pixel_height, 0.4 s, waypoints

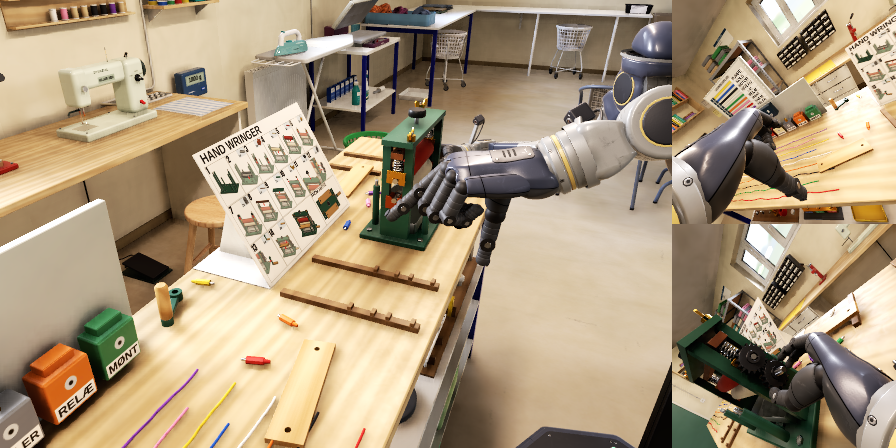R 252 497 1315, -42 -3 -91, -91 -4 42, 42, tips 15 18 124, 25 77 126, 6 74 125, -10 43 56, -22 42 51. L 116 284 514, -41 91 7, 90 42 -14, 71, tips 15 12 123, 15 -104 124, 6 -44 75, -10 -40 66, -21 -39 59. Base. Camera 600, 0 47 88, 100 0 0

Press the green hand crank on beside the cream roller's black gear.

R438144135512501499520t500489500i499508500m500511500r500498504l500498504 L438233316500500500501t500500500i500499500m500500500r500500499l500500500 B500500500
